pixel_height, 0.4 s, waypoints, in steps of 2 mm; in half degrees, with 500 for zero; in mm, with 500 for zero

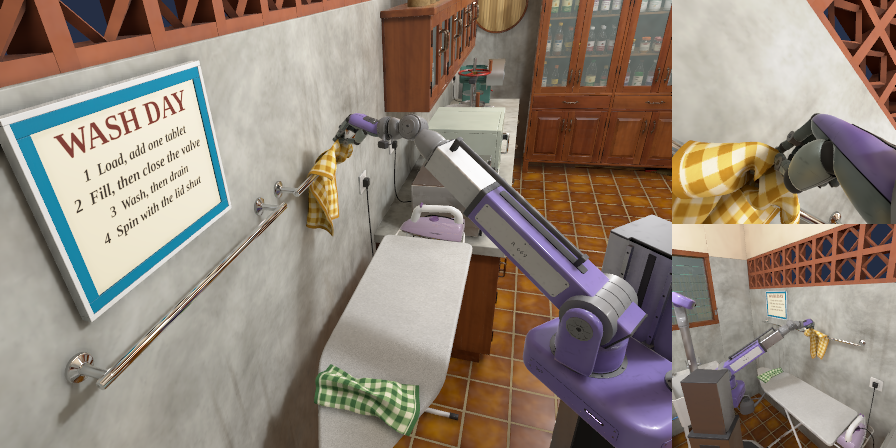R -19 419 1282, -63 68 38, -58 -73 36, 0, tips 22 51 115, 25 64 123, 5 49 120, -8 29 65, -17 31 57. Camera 1879, -4 48 88, 100 9 0

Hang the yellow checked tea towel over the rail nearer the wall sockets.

R351167689496500493500t501527480i493468487m499485490r500500499l501500501
